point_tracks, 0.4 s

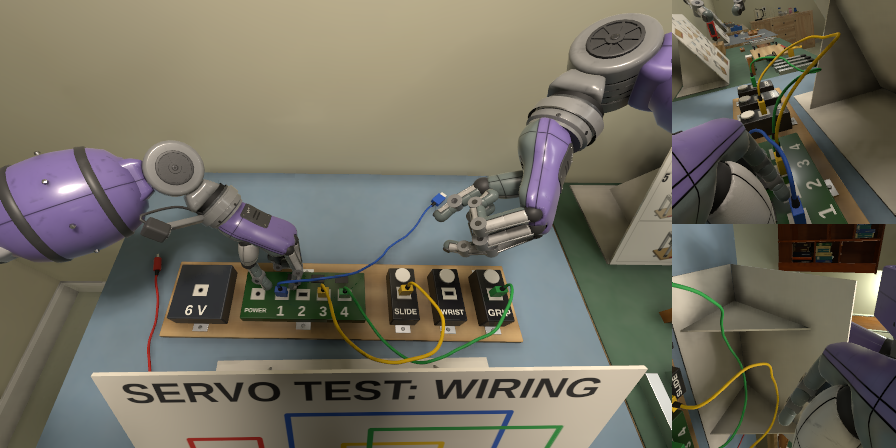R 133 5 354, -82 36 46, 9 85 -51, 14, tips 15 27 124, 15 67 125, 6 43 74, -10 40 66. L -90 94 485, 8 82 57, -100 5 6, 15, tips 15 -26 124, 15 -68 125, 6 -45 71, -10 -40 65. Base. Head 0 59. Camera 1340, 0 -52 -86
0: (569.9, 185.3, 0.300)
1: (445.5, 215.5, 0.363)
2: (453.6, 240.5, 0.346)
3: (0.015, 0.027, 0.124)
4: (0.015, 0.067, 0.125)
5: (0.006, 0.043, 0.074)
6: (-0.010, 0.040, 0.066)
10: (262.6, 220.0, 0.416)
11: (267.8, 282.3, 0.486)
12: (289.3, 281.6, 0.484)
13: (0.015, -0.026, 0.124)
14: (0.015, -0.068, 0.125)
15: (0.006, -0.045, 0.071)
16: (-0.010, -0.040, 0.065)
base: (0.000, 0.000, 0.000)
head: (0.001, 1.028)

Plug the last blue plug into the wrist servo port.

0: (569.9, 185.3, 0.300)
1: (445.6, 215.4, 0.363)
2: (453.7, 240.6, 0.346)
3: (0.015, 0.026, 0.124)
6: (-0.010, 0.040, 0.067)
10: (259.6, 196.2, 0.400)
11: (265.3, 264.3, 0.469)
12: (287.8, 263.4, 0.467)
14: (0.015, -0.067, 0.126)
15: (0.006, -0.045, 0.072)
16: (-0.010, -0.040, 0.066)
